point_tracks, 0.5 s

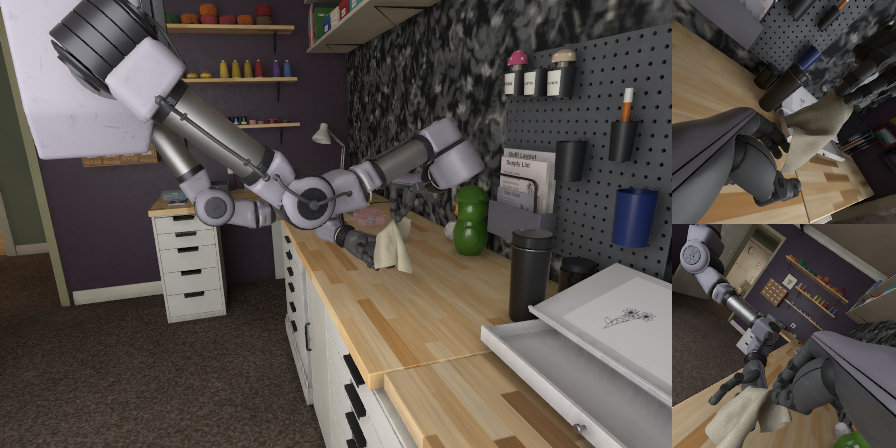R 144 -24 964, -17 78 60, -48 -60 64, 0, tips 15 37 125, 21 50 125, 5 49 125, -12 42 59, -27 39 53. L 106 89 998, 11 44 -89, -98 -12 -18, 36, tips 15 -21 125, 23 -72 125, 5 -72 125, -11 -40 66, -27 -37 59. Base. Camera 495, -4 -97 -26
0: (409.9, 169.7, 0.892)
1: (398.0, 215.4, 0.957)
2: (393.1, 210.5, 0.970)
3: (0.015, 0.037, 0.125)
4: (0.021, 0.050, 0.125)
5: (0.005, 0.049, 0.125)
6: (-0.012, 0.042, 0.059)
7: (-0.027, 0.039, 0.053)
10: (368.8, 236.1, 1.105)
11: (367.1, 257.9, 0.993)
12: (388.7, 260.2, 1.003)
13: (0.015, -0.021, 0.125)
14: (0.023, -0.072, 0.125)
15: (0.005, -0.072, 0.125)
16: (-0.011, -0.040, 0.066)
17: (-0.027, -0.037, 0.059)
base: (0.000, 0.000, 0.000)

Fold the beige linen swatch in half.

0: (410.1, 164.1, 0.888)
1: (398.1, 210.3, 0.954)
2: (393.2, 205.4, 0.967)
3: (0.016, 0.047, 0.123)
4: (0.021, 0.044, 0.124)
5: (0.005, 0.047, 0.124)
6: (-0.011, 0.041, 0.059)
10: (366.1, 243.2, 1.109)
11: (369.1, 254.5, 0.988)
12: (387.5, 256.2, 0.998)
13: (0.015, -0.026, 0.124)
14: (0.023, -0.069, 0.125)
15: (0.005, -0.070, 0.125)
17: (-0.027, -0.038, 0.059)
